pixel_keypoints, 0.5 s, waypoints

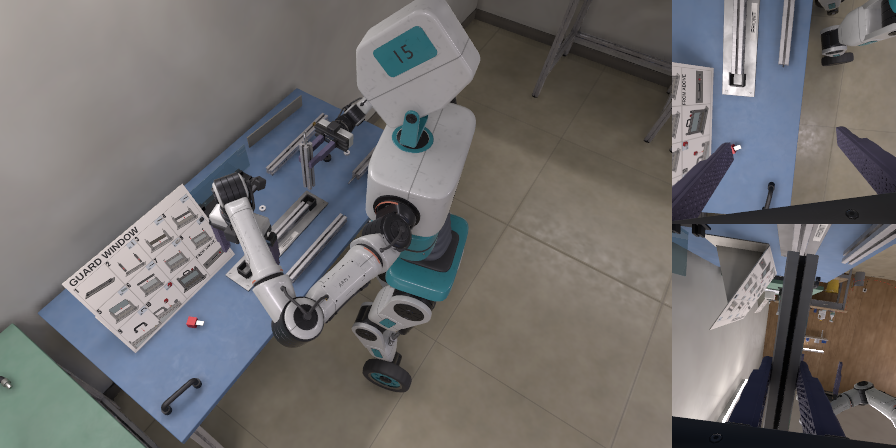R -92 -202 1512, -60 66 -45, 80 49 -35, 30. L -214 77 1185, 1 57 82, 93 31 -22, 128. Base. Camera 2116, -1 -57 -82

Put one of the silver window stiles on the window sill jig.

R490393527466423524472427531 L406504500 B500500500
